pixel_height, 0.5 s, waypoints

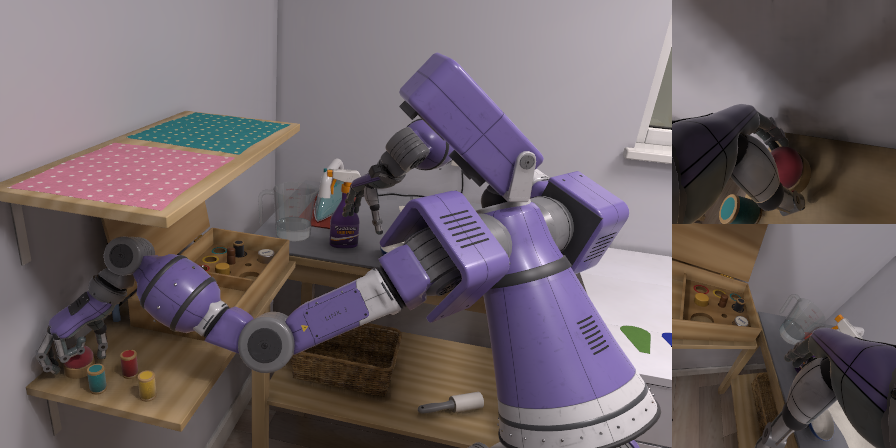R 91 493 1174, 0 100 0, -58 0 81, 96, tips 15 -12 123, 21 106 124, 4 106 125, -13 107 122. L -434 650 826, -1 100 0, 85 1 53, 62, tips 15 -8 125, 24 -85 125, 7 -86 125, -10 -40 66. Base. Camera 676, 2 40 92, 100 -6 0

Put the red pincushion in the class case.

L077357025500500500484t500492500i500509500m500509500r499500500 B500500500
